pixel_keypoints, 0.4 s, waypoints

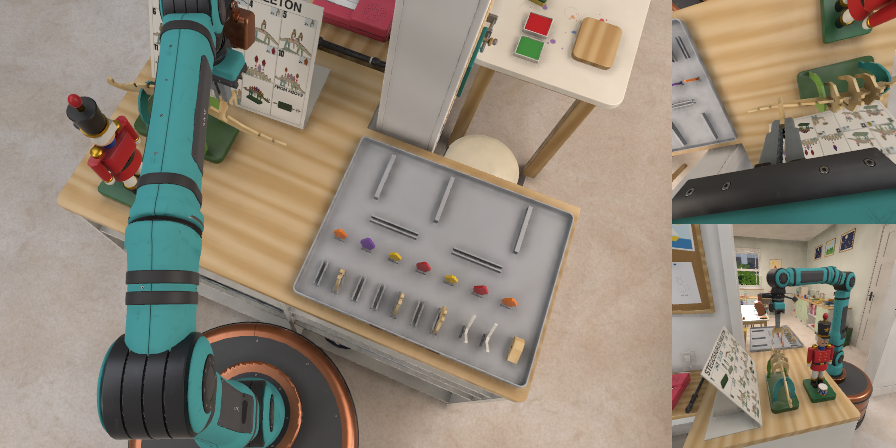R -218 -253 1011, 0 34 94, -92 -36 13, 5. Base. Camera 1146, 1 -34 -94

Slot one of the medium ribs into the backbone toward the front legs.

R291183523317251521308246520
